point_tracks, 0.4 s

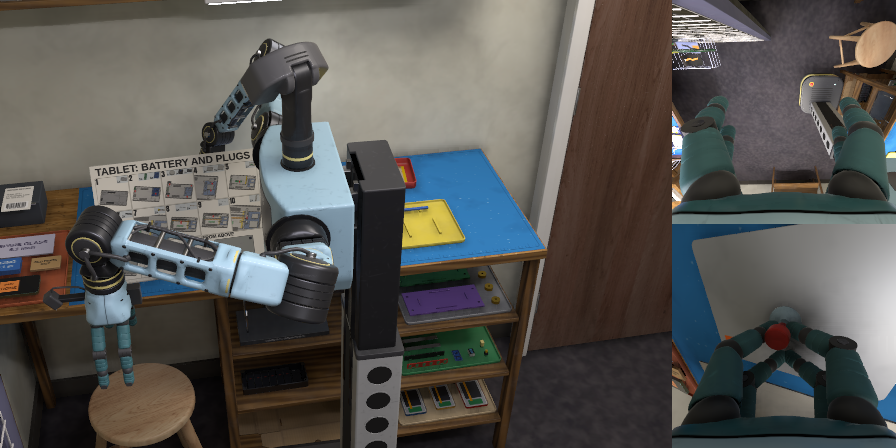R -401 -73 2386, -38 78 50, 91 21 36, 4, tips 19 -12 132, 19 9 128, -19 6 130, -19 -4 130. L -342 195 1325, 0 81 59, -16 -58 80, 112, tips 19 66 131, 19 -66 131, -19 -66 131, -19 66 131. Base. Camera 2227, 1 -81 -59
0: (206.1, 162.6, 2.326)
1: (189.2, 196.3, 2.382)
2: (197.5, 198.1, 2.390)
3: (0.019, -0.012, 0.132)
4: (0.019, 0.009, 0.128)
5: (-0.019, 0.006, 0.130)
6: (-0.019, -0.004, 0.130)
10: (105.4, 289.1, 1.254)
11: (119.2, 319.1, 1.377)
12: (115.2, 377.7, 1.272)
13: (0.019, 0.066, 0.131)
14: (0.019, -0.066, 0.131)
15: (-0.019, -0.066, 0.131)
16: (-0.019, 0.066, 0.131)
base: (0.000, 0.000, 0.000)

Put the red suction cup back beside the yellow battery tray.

0: (209.1, 163.9, 2.331)
1: (190.8, 197.1, 2.384)
2: (197.5, 198.9, 2.391)
3: (0.019, 0.015, 0.117)
4: (0.019, -0.023, 0.108)
5: (-0.019, -0.027, 0.105)
6: (-0.019, 0.028, 0.105)
10: (105.9, 288.5, 1.254)
11: (119.5, 318.7, 1.378)
12: (115.5, 377.2, 1.272)
